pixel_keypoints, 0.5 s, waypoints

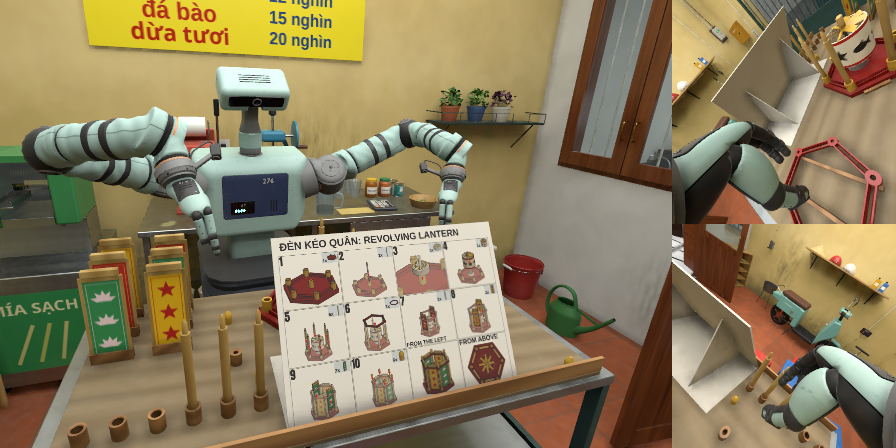R -203 33 654, 21 88 43, 42 32 -85, 17, tips 13 19 104, 13 60 105, 5 36 62. L 274 1 1013, -4 94 33, 21 -31 93, 40, tips 13 -13 104, 18 -66 105, 4 -66 105. Base. Camera 510, 3 -94 -33

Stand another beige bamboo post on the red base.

R309474317345581334344600323t500500500i500499500m500500500 L611431500604493503605506496t500500500i500500500m500499500 B500500500
